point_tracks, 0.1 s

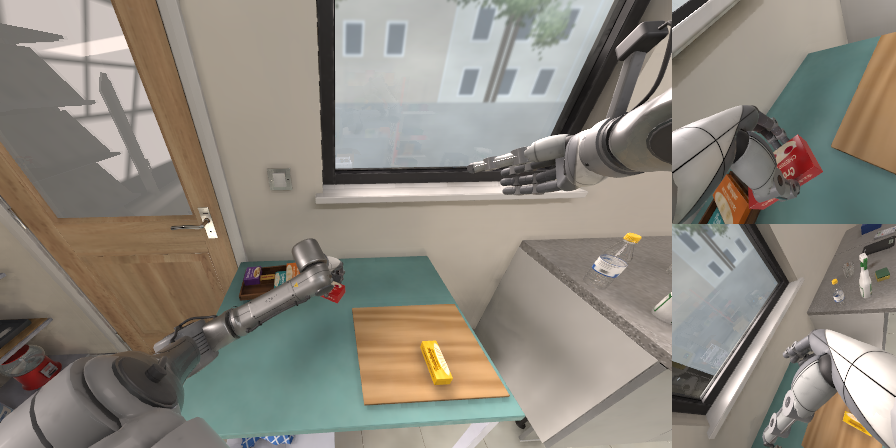R 280 -95 396, -53 -1 85, 85 7 53, 104, tips 9 -10 133, 25 112 135, 7 113 135, -11 113 131. L -11 216 772, -3 86 51, -48 44 -76, 53, tips 13 -14 134, 25 -84 136, 7 -84 135, -11 -47 60. Base. Camera 691, 0 -85 -52
0: (596.3, 151.4, 0.295)
1: (475.3, 161.7, 0.364)
2: (508.5, 175.7, 0.429)
3: (0.009, -0.010, 0.133)
4: (0.025, 0.112, 0.135)
5: (0.007, 0.113, 0.135)
6: (-0.011, 0.113, 0.131)
10: (332.4, 258.7, 0.710)
11: (326.3, 292.9, 0.744)
12: (336.7, 279.0, 0.800)
13: (0.013, -0.014, 0.134)
14: (0.025, -0.084, 0.136)
15: (0.007, -0.084, 0.135)
16: (-0.011, -0.047, 0.060)
base: (0.000, 0.000, 0.000)

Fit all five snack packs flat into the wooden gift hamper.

0: (596.2, 151.4, 0.294)
1: (475.2, 161.7, 0.363)
2: (508.4, 175.6, 0.429)
10: (316.7, 255.5, 0.724)
11: (313.2, 288.3, 0.761)
12: (320.0, 276.8, 0.809)
13: (0.012, -0.027, 0.132)
14: (0.025, -0.078, 0.135)
15: (0.007, -0.077, 0.134)
16: (-0.011, -0.046, 0.061)
